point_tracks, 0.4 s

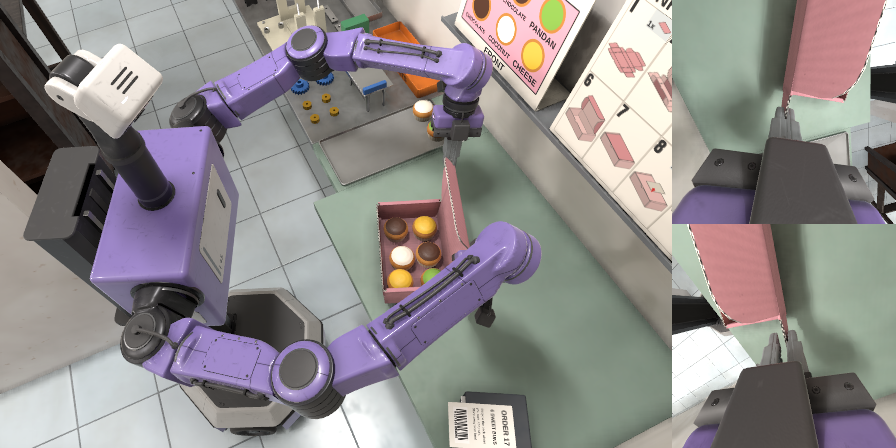R 248 97 901, 1 26 97, 100 -1 0, 13. L 247 -139 1048, 1 74 68, -100 1 0, 2. Base. Camera 1018, -8 -52 -85
0: (487.0, 263.1, 0.785)
1: (459.0, 274.8, 0.901)
2: (476.7, 274.6, 0.901)
10: (457.7, 109.8, 0.967)
11: (443.6, 159.2, 1.048)
12: (453.6, 159.2, 1.048)
base: (0.000, 0.000, 0.000)

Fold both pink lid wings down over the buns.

0: (486.4, 263.9, 0.789)
1: (462.0, 275.5, 0.905)
2: (472.6, 275.4, 0.905)
10: (457.6, 110.0, 0.967)
11: (443.9, 159.4, 1.049)
12: (453.1, 159.4, 1.049)
